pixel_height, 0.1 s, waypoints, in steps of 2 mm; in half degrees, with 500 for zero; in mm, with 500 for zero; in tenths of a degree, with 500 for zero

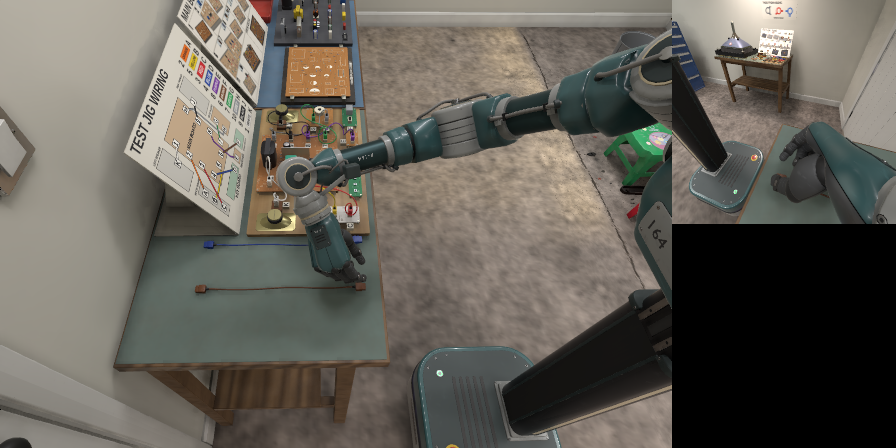R 59 696 379, 55 83 1, 3 -1 -100, 12, tips 15 28 125, 15 65 125, 7 44 74, -10 40 66, -21 39 60. Base. Camera 1550, 1 82 57, 100 -1 0

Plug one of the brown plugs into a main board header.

R357276415501500496499t500501499i500500500m500500500r500500500l501500500 B500499500
